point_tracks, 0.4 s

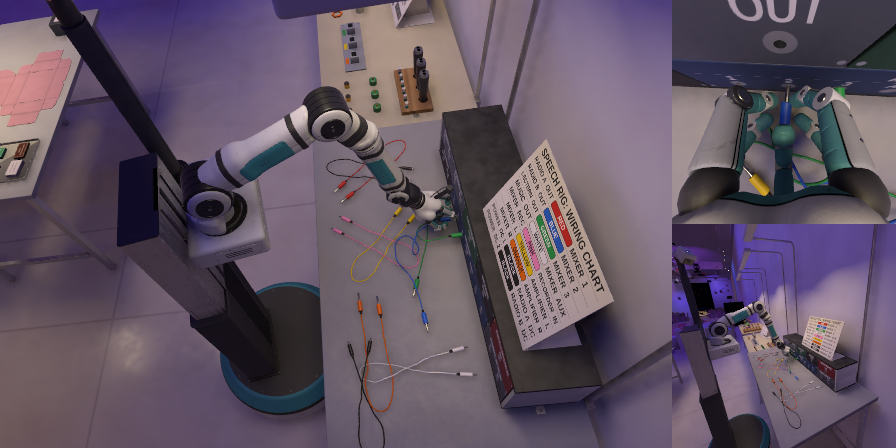R 361 -24 1540, 71 31 63, -50 86 13, 29, tips 0 -25 147, 24 -8 147, 12 18 147, 12 -17 93, -20 -7 145. Base. Camera 2225, -13 -53 -84
0: (422.6, 203.4, 1.464)
1: (447.8, 209.3, 1.537)
2: (439.9, 222.0, 1.543)
3: (0.000, -0.025, 0.147)
4: (0.024, -0.008, 0.147)
5: (0.012, 0.018, 0.147)
6: (0.012, -0.017, 0.093)
7: (-0.020, -0.007, 0.145)
base: (0.000, 0.000, 0.000)

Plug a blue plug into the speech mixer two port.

0: (417.0, 205.5, 1.473)
1: (443.4, 211.1, 1.542)
2: (435.7, 223.8, 1.549)
4: (0.024, -0.008, 0.148)
5: (0.013, 0.018, 0.147)
7: (-0.022, -0.007, 0.147)
